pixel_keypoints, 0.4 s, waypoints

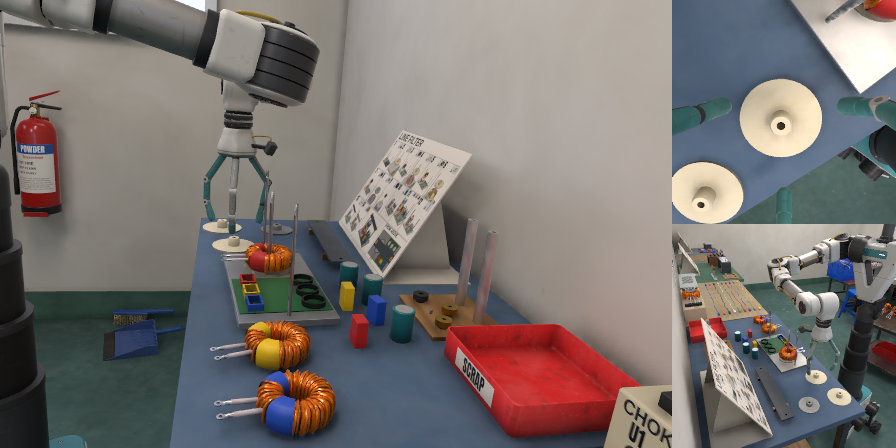R -223 -7 1114, -9 96 26, -80 8 -59, 104, tips 0 -58 199, 51 29 199, -51 29 199. Base. Camera 373, 9 -96 -27

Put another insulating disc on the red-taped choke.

R400427510423503510369510510t500501500i498499500m502499500 B500500500
